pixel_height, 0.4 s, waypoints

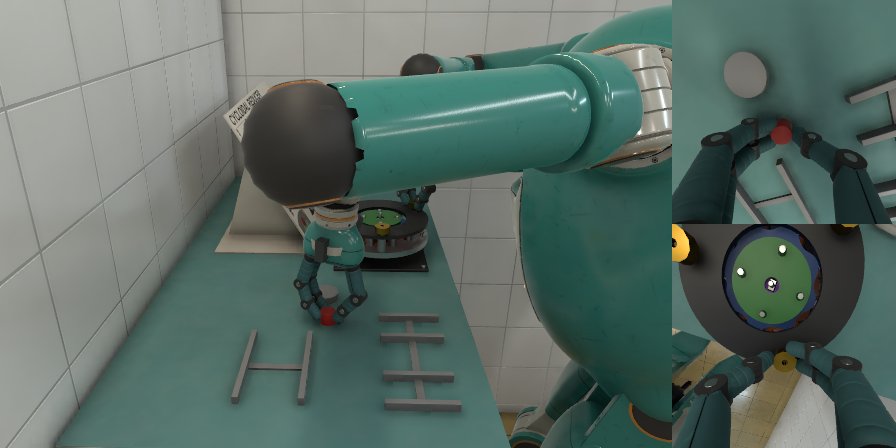R 148 361 957, 0 100 0, -37 0 93, 17, tips 0 -19 145, 12 10 145, -12 20 147. L -11 430 678, -6 100 4, 87 7 -49, 14, tips 0 16 146, 12 -16 146, -12 -15 146. Base. Camera 452, 0 39 92, 100 0 0

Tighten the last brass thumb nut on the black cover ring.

R415199091500406500503t500499499i500501499m500503500 L329309022500500500486t500489495i500510496m500508497 B500500500
